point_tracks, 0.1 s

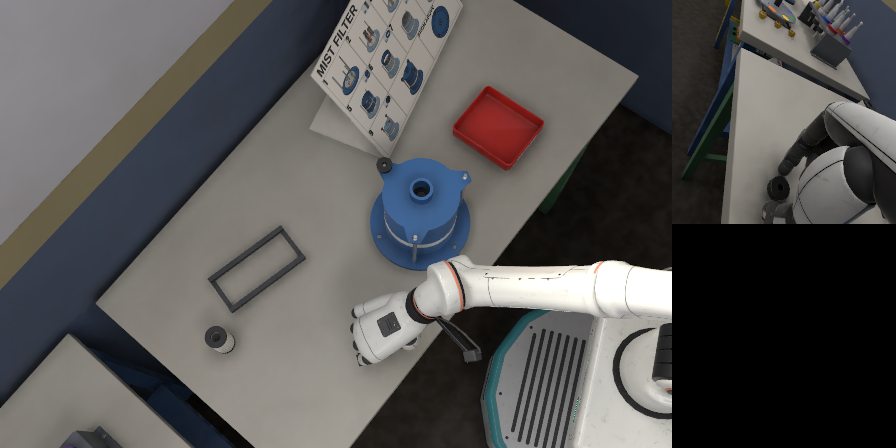R 98 245 1418, 7 29 95, -92 39 -5, 21, tips 21 37 176, 22 96 178, 9 61 102, -14 57 92, -30 56 84. Camera 2308, -9 -31 -95
0: (384.7, 339.7, 1.303)
1: (394.6, 343.8, 1.419)
2: (375.4, 352.2, 1.417)
3: (0.021, 0.037, 0.176)
4: (0.022, 0.096, 0.178)
5: (0.009, 0.061, 0.102)
6: (-0.014, 0.057, 0.092)
7: (-0.030, 0.056, 0.084)

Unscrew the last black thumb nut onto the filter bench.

0: (384.6, 339.1, 1.298)
1: (394.6, 343.3, 1.413)
2: (375.3, 351.7, 1.411)
4: (0.021, 0.096, 0.178)
5: (0.009, 0.061, 0.105)
6: (-0.014, 0.057, 0.094)
7: (-0.030, 0.055, 0.084)
